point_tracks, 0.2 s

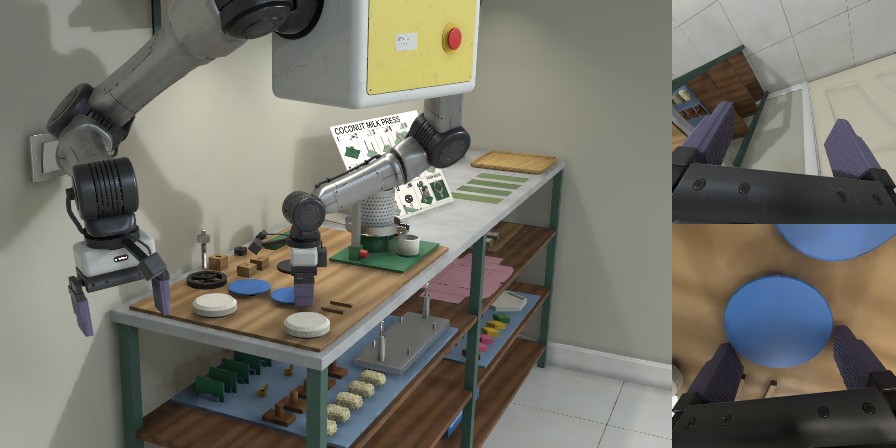R -68 140 1809, -1 96 28, -6 -28 96, 94. L -282 118 1155, 6 94 33, -86 21 -46, 94. Base. Camera 668, 2 -96 -28
0: (302.6, 235.1, 1.775)
1: (303.2, 300.1, 1.754)
2: (301.9, 280.7, 1.863)
10: (110.1, 227.0, 1.115)
11: (80.4, 323.0, 1.129)
12: (163.9, 300.7, 1.181)
base: (0.000, 0.000, 0.000)

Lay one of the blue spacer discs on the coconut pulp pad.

0: (294.1, 236.1, 1.774)
1: (294.6, 301.1, 1.753)
2: (293.7, 281.6, 1.863)
10: (110.0, 227.0, 1.115)
11: (80.3, 323.0, 1.129)
12: (163.8, 300.6, 1.181)
